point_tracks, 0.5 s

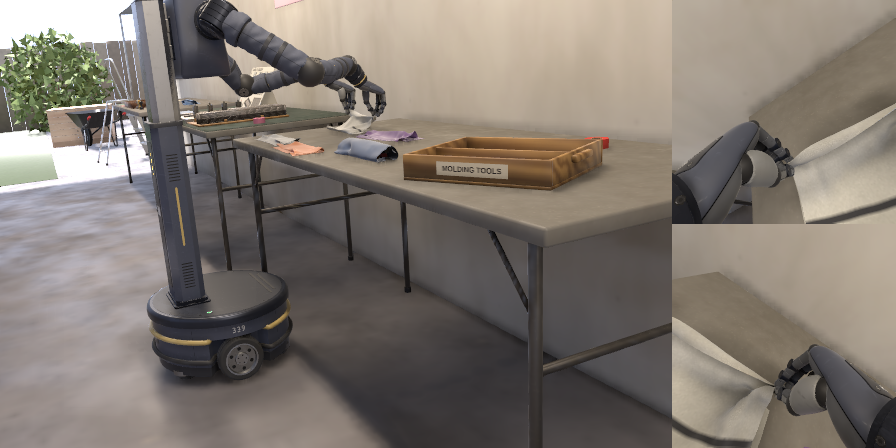R 146 -424 2469, 9 93 36, 90 -23 37, 0, tips 16 45 122, 21 53 125, 4 55 125, -13 50 122, -27 51 109. L 56 -469 2668, 18 97 18, -90 23 -37, 0, tips 15 -40 126, 21 -53 126, 3 -49 127, -13 -47 122, -27 -49 109. Base. Camera 1086, -8 -97 -25
0: (370.9, 80.4, 2.425)
1: (370.9, 112.4, 2.465)
2: (375.5, 111.5, 2.472)
3: (0.016, 0.045, 0.122)
4: (0.021, 0.053, 0.125)
5: (0.004, 0.055, 0.125)
6: (-0.013, 0.050, 0.122)
7: (-0.027, 0.051, 0.109)
10: (343.5, 80.2, 2.646)
11: (346.4, 109.8, 2.664)
12: (350.8, 109.0, 2.671)
13: (0.015, -0.040, 0.126)
14: (0.021, -0.053, 0.126)
15: (0.003, -0.049, 0.127)
16: (-0.013, -0.047, 0.122)
17: (-0.027, -0.049, 0.109)
base: (0.000, 0.000, 0.000)

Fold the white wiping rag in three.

0: (367.5, 82.0, 2.420)
1: (369.3, 113.9, 2.462)
2: (373.9, 112.7, 2.470)
3: (0.017, 0.054, 0.118)
4: (0.020, 0.047, 0.122)
5: (0.004, 0.050, 0.123)
10: (341.6, 81.5, 2.646)
11: (345.9, 111.0, 2.666)
12: (350.2, 109.9, 2.673)
13: (0.017, -0.062, 0.117)
14: (0.020, -0.040, 0.121)
15: (0.004, -0.042, 0.123)
16: (-0.013, -0.048, 0.122)
17: (-0.028, -0.049, 0.109)
